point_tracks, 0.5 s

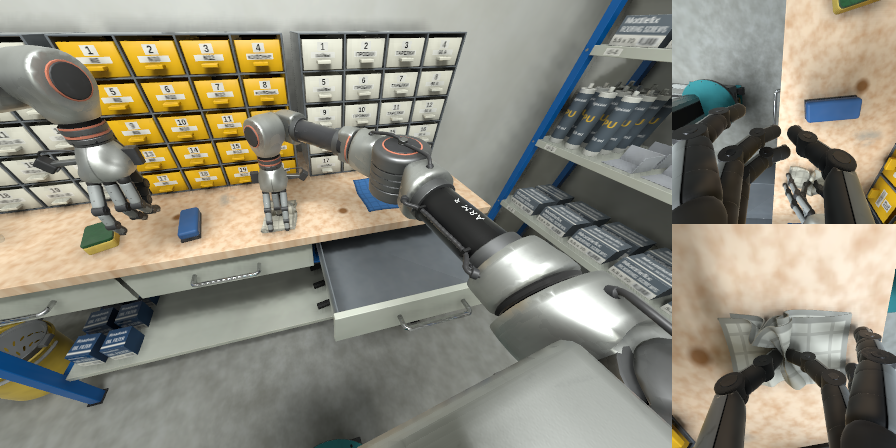R -173 -45 690, 0 75 67, 15 66 -74, 1, tips 0 -10 145, 23 83 143, 0 8 147, -23 81 144. L -408 -30 474, -1 75 66, -24 -64 73, 7, tips 0 13 145, 23 -51 147, 0 -11 147, -23 2 139. Base. Camera 1304, 0 -75 -66
0: (271.7, 173.7, 0.610)
1: (279.1, 206.4, 0.698)
2: (278.8, 210.6, 0.682)
3: (0.000, -0.010, 0.145)
4: (0.023, 0.083, 0.143)
5: (0.000, 0.008, 0.147)
6: (-0.023, 0.081, 0.144)
10: (103.7, 154.8, 0.394)
11: (144.6, 205.1, 0.483)
12: (139.7, 212.6, 0.464)
13: (0.000, 0.013, 0.145)
14: (0.023, -0.051, 0.147)
15: (0.000, -0.011, 0.147)
16: (-0.023, 0.002, 0.139)
base: (0.000, 0.000, 0.000)

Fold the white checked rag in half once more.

0: (268.3, 151.9, 0.544)
1: (276.8, 191.2, 0.631)
2: (276.6, 195.2, 0.616)
3: (0.000, 0.000, 0.140)
4: (0.023, 0.080, 0.145)
5: (0.000, -0.008, 0.139)
6: (-0.023, 0.078, 0.145)
10: (104.0, 154.9, 0.395)
11: (144.7, 205.1, 0.484)
12: (139.8, 212.6, 0.465)
13: (0.000, 0.012, 0.145)
16: (-0.023, 0.001, 0.139)
